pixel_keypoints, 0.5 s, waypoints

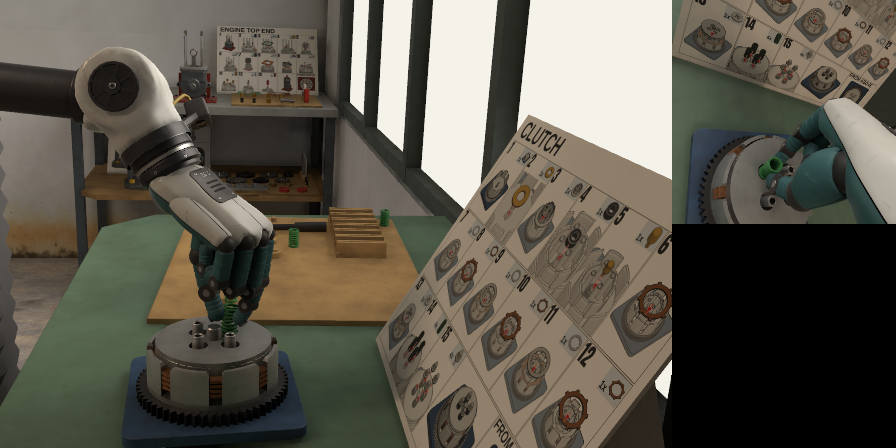R -99 81 738, -6 97 25, 94 14 -32, 2, tips 15 33 125, 16 57 126, 6 44 65, -10 42 58, -22 41 52. Base. Camera 1175, 4 -96 -28

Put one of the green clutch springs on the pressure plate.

R395439499384622498401627500t502506498i500497499m500500501r500500501l501500501
